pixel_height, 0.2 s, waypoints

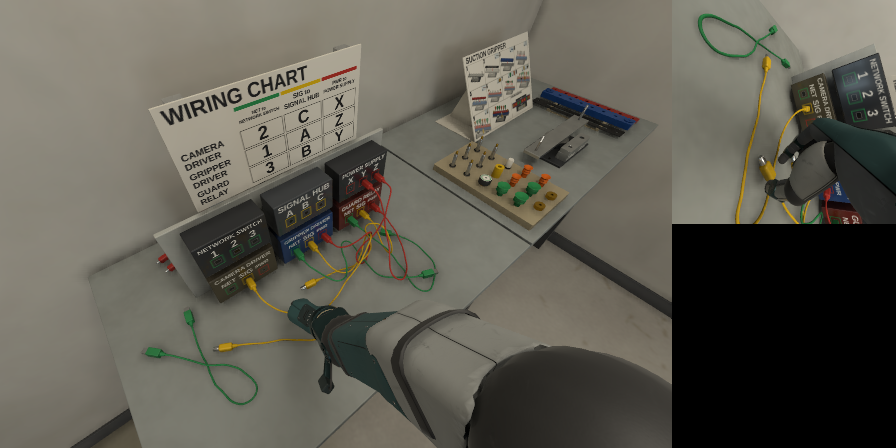R -44 666 305, 22 90 38, -86 -1 51, 16, tips 15 25 125, 15 68 126, 7 43 74. Base. Head 53 49. Camera 698, 0 75 66, 100 0 0

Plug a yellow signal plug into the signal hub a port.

R316317028502498499499t500500500i499500500m499500500 B500500500
